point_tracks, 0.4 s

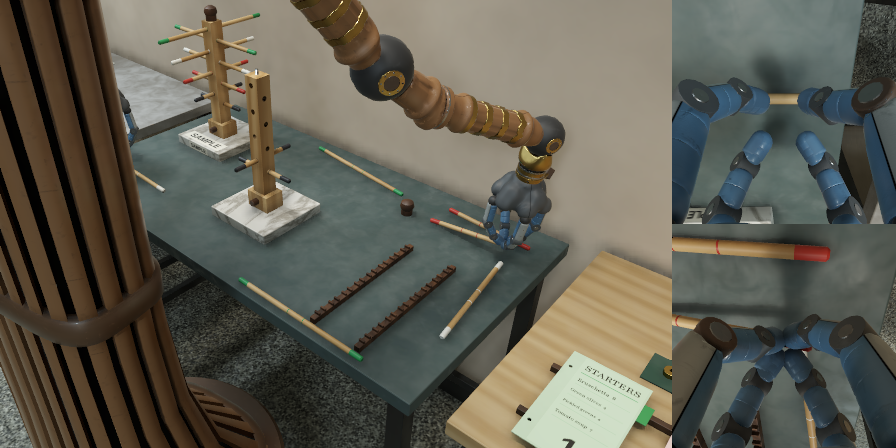R 393 36 1444, -10 76 64, 1 64 -77, 6, tips 0 -12 176, 14 -2 177, -2 13 176, -12 1 175. L -648 -230 1817, 0 83 56, -100 1 -2, 40, tips 0 30 179, 30 0 179, 0 -30 179, -30 0 179. Camera 1657, 1 -83 -56
0: (519.5, 197.7, 1.367)
1: (503.1, 234.8, 1.453)
2: (505.5, 242.1, 1.434)
3: (0.000, -0.012, 0.176)
4: (0.014, -0.002, 0.177)
5: (-0.002, 0.013, 0.176)
6: (-0.012, 0.001, 0.175)
10: (104.7, 105.8, 1.749)
11: (102.9, 144.1, 1.817)
12: (123.4, 144.0, 1.818)
13: (0.000, 0.030, 0.179)
14: (0.030, 0.000, 0.179)
15: (0.000, -0.030, 0.179)
16: (-0.030, 0.000, 0.179)

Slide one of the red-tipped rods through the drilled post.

0: (520.3, 196.7, 1.363)
1: (503.6, 234.4, 1.448)
2: (505.4, 240.1, 1.433)
3: (0.000, -0.008, 0.173)
4: (0.004, 0.000, 0.171)
5: (0.000, 0.004, 0.171)
6: (-0.004, 0.000, 0.171)
10: (104.8, 105.8, 1.750)
11: (103.0, 144.2, 1.817)
12: (123.5, 144.1, 1.818)
13: (0.000, 0.029, 0.179)
